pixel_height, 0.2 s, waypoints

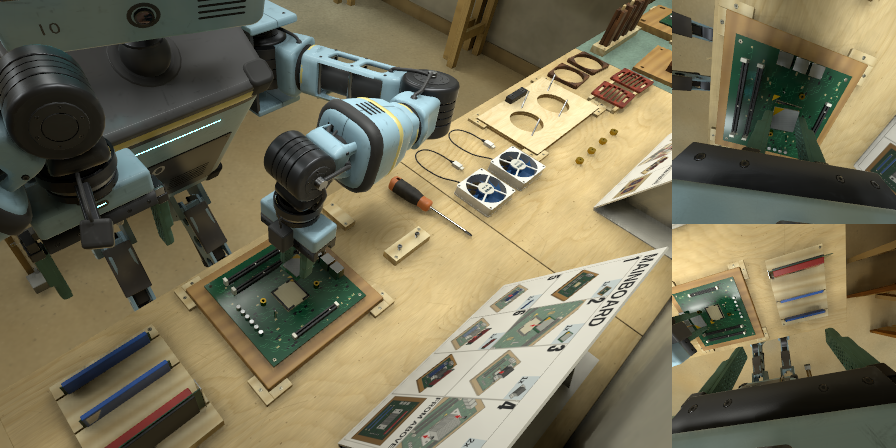R -213 454 332, 0 100 0, -75 0 -67, 110. L -14 628 468, 0 100 0, 74 0 -67, 32. Base. Camera 721, 6 75 66, 100 -8 0

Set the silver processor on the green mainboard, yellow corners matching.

R115257266 L292272083500502500495 B500500500
